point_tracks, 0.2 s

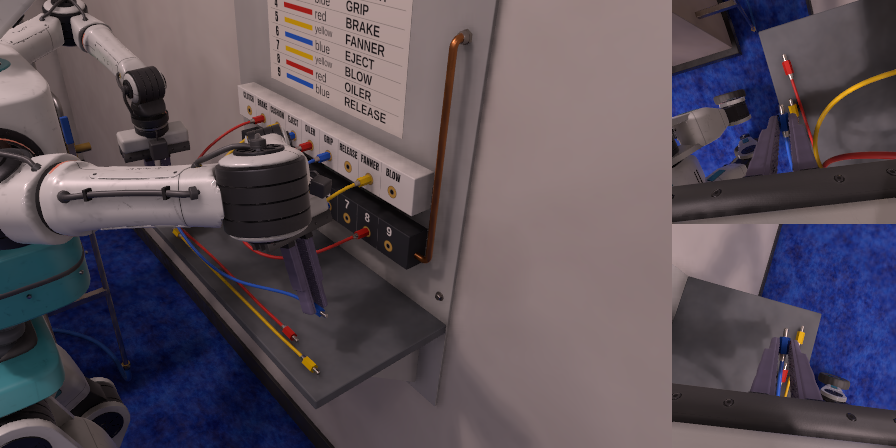R -36 127 903, 25 93 27, -71 37 -60, 14. L -368 -51 1196, -5 81 59, 87 -26 42, 14. Camera 687, 1 -85 -53
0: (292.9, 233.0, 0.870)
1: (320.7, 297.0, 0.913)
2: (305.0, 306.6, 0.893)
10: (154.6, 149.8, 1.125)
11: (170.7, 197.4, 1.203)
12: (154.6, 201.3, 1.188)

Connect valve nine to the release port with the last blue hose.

0: (290.8, 232.9, 0.867)
1: (316.2, 298.4, 0.907)
2: (307.4, 304.3, 0.894)
10: (153.3, 149.4, 1.119)
11: (166.4, 198.2, 1.194)
12: (156.9, 200.2, 1.186)
